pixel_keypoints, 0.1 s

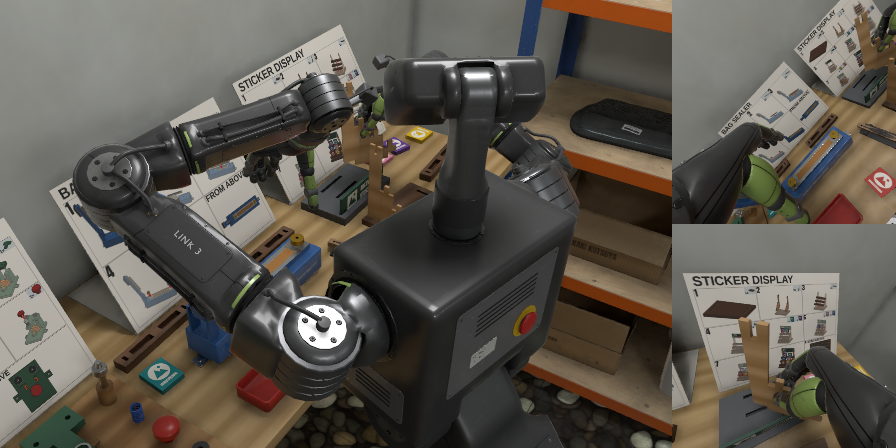R 61 -208 1567, -44 81 37, -29 -53 80, 1, tips 15 38 125, 25 54 126, 7 55 125, -10 42 56, -22 42 51. L -75 -60 1148, 0 80 60, 67 45 -60, 96, tips 15 12 123, 21 -106 124, 4 -106 125, -13 -107 122, -28 -104 102. Base. Camera 946, 0 -80 -60

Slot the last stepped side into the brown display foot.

R564289494537361500536357497t503520493i497491497m499492496r500500501l501499501 L450346500476466500431422500 B500500500
